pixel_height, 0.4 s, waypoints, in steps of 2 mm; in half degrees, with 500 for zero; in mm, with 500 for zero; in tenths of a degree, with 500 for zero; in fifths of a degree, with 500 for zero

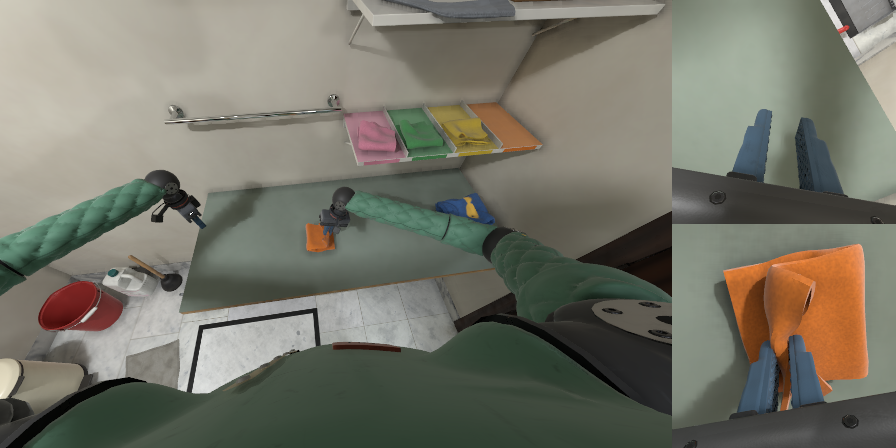R -33 793 517, -31 95 -5, -94 -32 -15, 11. L -520 702 497, 6 100 1, -75 4 66, 22. Base. Head -9 54. Camera 1603, 0 82 58, 100 0 0

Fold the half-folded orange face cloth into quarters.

R328233399500500503495 L199222450 B500500500 E500499
